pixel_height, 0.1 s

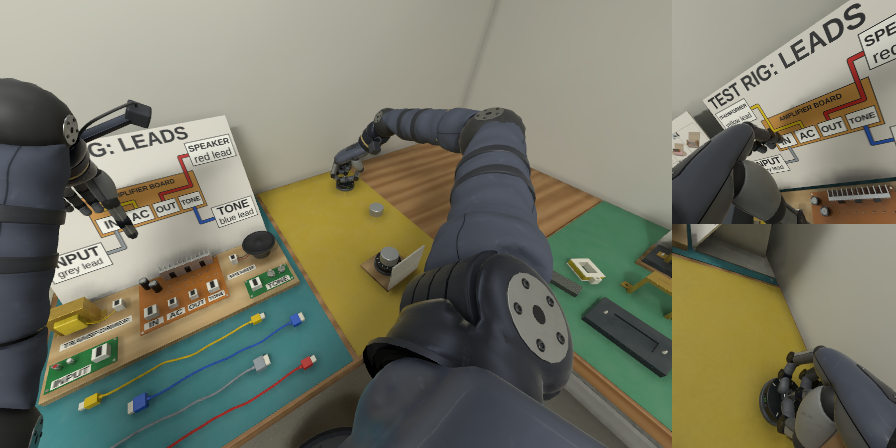R 32 461 689, 0 100 0, -97 0 23, 0, tips 12 37 106, 24 53 106, 6 44 71, -10 41 64, -21 40 58. L -380 291 329, 0 100 0, 78 0 -62, 96, tips 15 12 123, 21 -106 124, 4 -106 125, -13 -107 122, -28 -104 102. Camera 480, 0 68 73, 100 0 0

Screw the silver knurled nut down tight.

R345182019500500500500t504501499i499501500m500500499l500500499 L115216189
